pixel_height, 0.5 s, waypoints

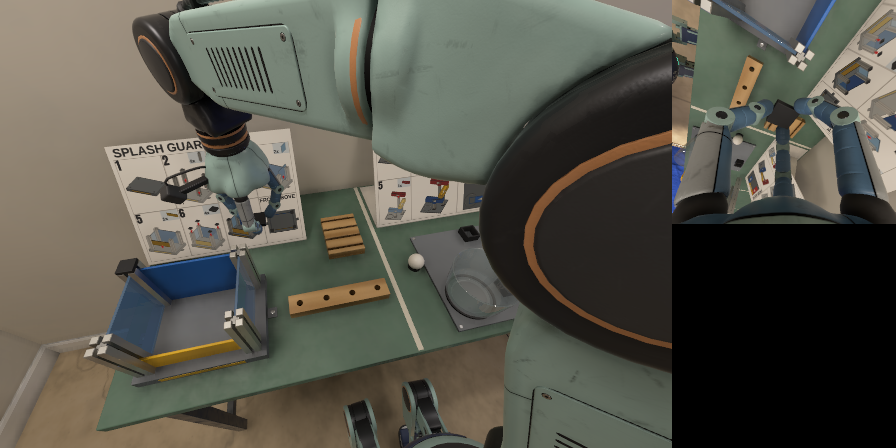R -142 326 309, 1 100 5, -20 -5 98, 29, tips 0 -22 146, 20 10 146, -20 10 146. Base. Head -12 48. Camera 574, 0 74 67, 100 0 0

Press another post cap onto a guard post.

R256216247500500500485t500508497i487494495m514494494 B502544500 E501500
